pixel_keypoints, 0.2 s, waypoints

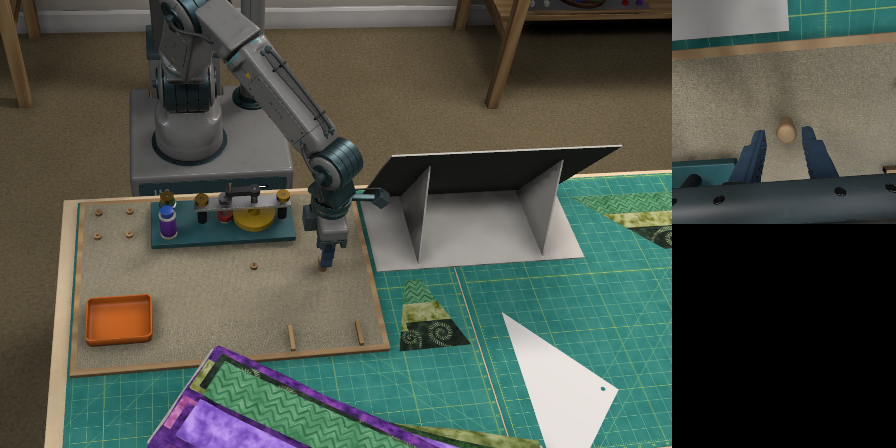R -21 50 1522, -9 66 74, 17 75 -64, 36. Base. Camera 1223, 9 -66 -74

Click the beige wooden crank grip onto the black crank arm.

R492486510 B500500500
